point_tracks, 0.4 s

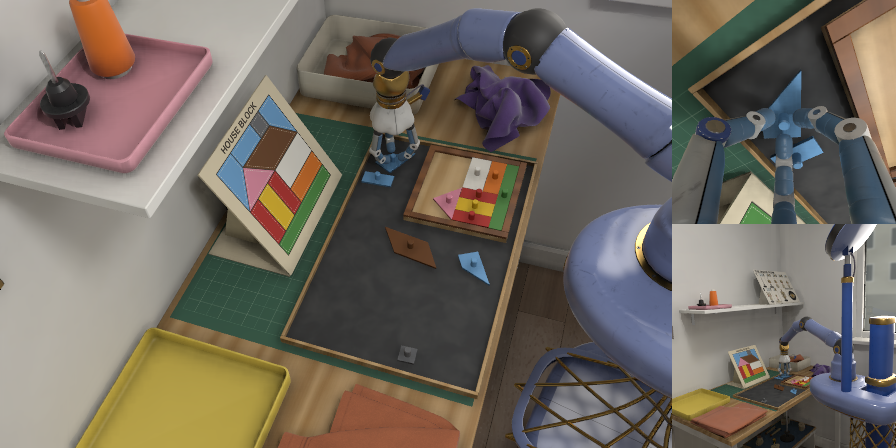R 123 -153 1486, 8 63 77, 16 75 -64, 21, tips 0 -19 147, 16 9 146, -16 9 146. Base. Camera 1092, -8 -63 -77
0: (390.7, 110.1, 1.394)
1: (389.9, 145.8, 1.499)
2: (394.1, 159.0, 1.473)
3: (0.000, -0.019, 0.147)
4: (0.016, 0.009, 0.146)
5: (-0.016, 0.009, 0.146)
base: (0.000, 0.000, 0.000)

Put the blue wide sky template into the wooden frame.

0: (390.8, 112.4, 1.398)
1: (390.0, 148.0, 1.504)
2: (394.0, 160.9, 1.478)
3: (0.000, -0.017, 0.147)
4: (0.015, 0.009, 0.146)
5: (-0.015, 0.009, 0.146)
